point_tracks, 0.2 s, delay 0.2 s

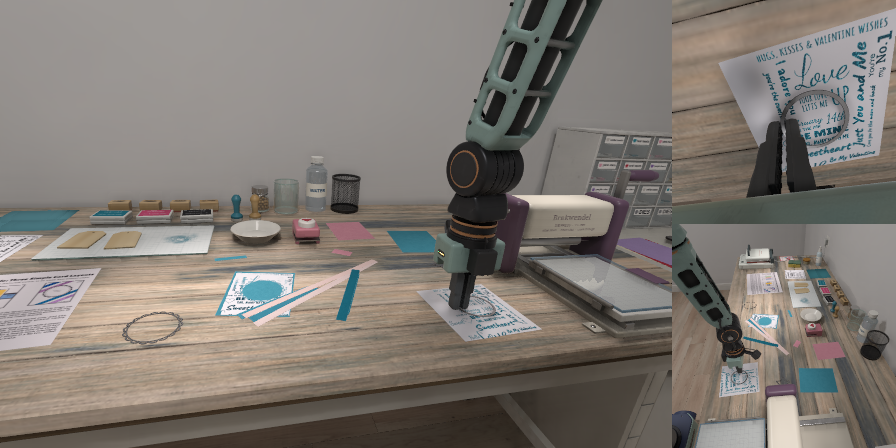R 191 141 578, -6 94 33, 97 -2 23, 5. Camera 306, 6 -94 -33
0: (468.9, 242.0, 0.539)
1: (448.6, 312.8, 0.575)
2: (462.6, 311.6, 0.581)

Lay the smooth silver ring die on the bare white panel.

0: (469.3, 244.5, 0.540)
1: (447.9, 315.1, 0.576)
2: (464.1, 313.7, 0.582)
